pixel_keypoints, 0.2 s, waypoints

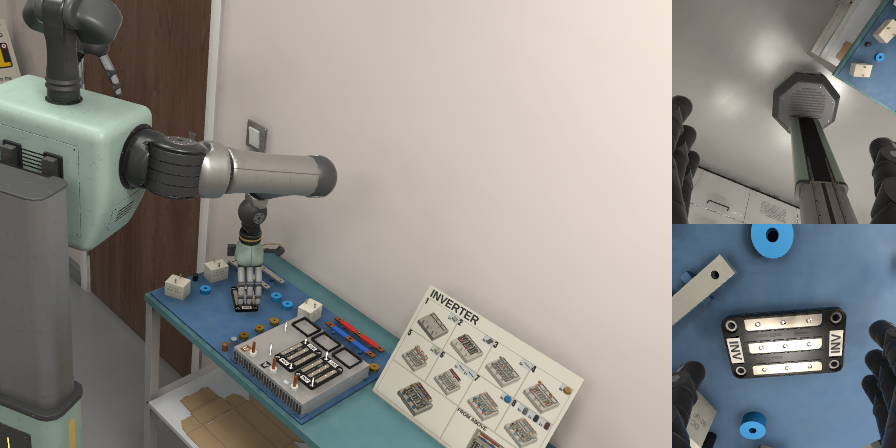R -250 170 2048, -14 86 48, 24 50 -83, 122, tips 0 -70 145, 23 70 147, 0 69 147, -23 69 147. L -615 -351 1864, -14 86 49, 94 28 -22, 126, tips 0 76 145, 23 -74 147, 0 -74 147, -23 -74 147. Base. Camera 1239, 14 -86 -49

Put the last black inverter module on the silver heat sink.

R413537501406570502413616499t500500500i500500500m500500500r500500500 L256221500 B500500500
